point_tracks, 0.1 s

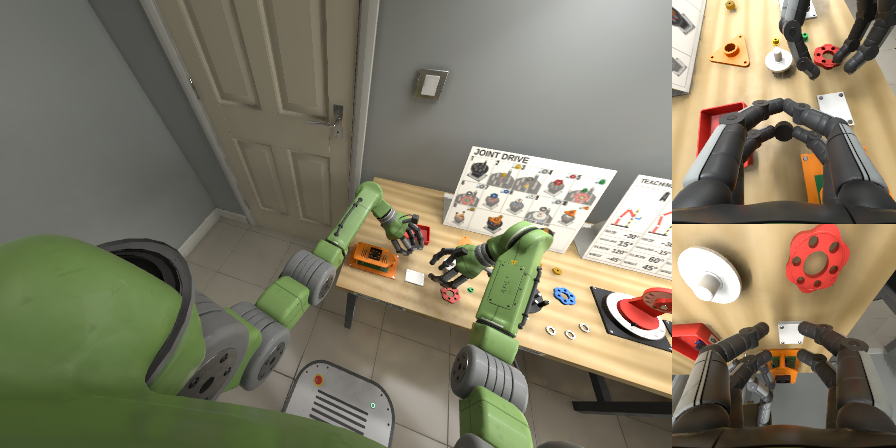R 320 150 707, -43 43 79, -33 75 -58, 31, tips 19 -24 147, 18 24 146, -18 23 146, -18 -23 147. L 270 77 763, 68 63 37, -45 76 -47, 0, tips 18 4 145, 18 -5 145, -18 -17 145, -18 17 145. Base. Camera 710, 0 -62 -79
0: (471.1, 258.8, 0.612)
1: (437.0, 263.5, 0.722)
2: (435.9, 277.6, 0.692)
3: (0.019, -0.024, 0.147)
4: (0.018, 0.024, 0.146)
5: (-0.018, 0.023, 0.146)
6: (-0.018, -0.023, 0.147)
10: (393.6, 223.2, 0.719)
11: (413.4, 247.9, 0.758)
12: (415.1, 243.2, 0.767)
13: (0.018, 0.004, 0.145)
14: (0.018, -0.005, 0.145)
15: (-0.018, -0.017, 0.145)
16: (-0.018, 0.017, 0.145)
base: (0.000, 0.000, 0.000)

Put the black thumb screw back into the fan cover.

0: (471.1, 258.9, 0.612)
1: (437.0, 263.5, 0.722)
2: (436.0, 277.6, 0.692)
4: (0.018, 0.024, 0.147)
6: (-0.018, -0.023, 0.146)
10: (393.8, 223.6, 0.704)
11: (412.9, 247.6, 0.751)
12: (413.8, 242.7, 0.762)
13: (0.018, -0.023, 0.127)
14: (0.018, 0.033, 0.116)
15: (-0.018, 0.024, 0.119)
16: (-0.018, -0.023, 0.119)
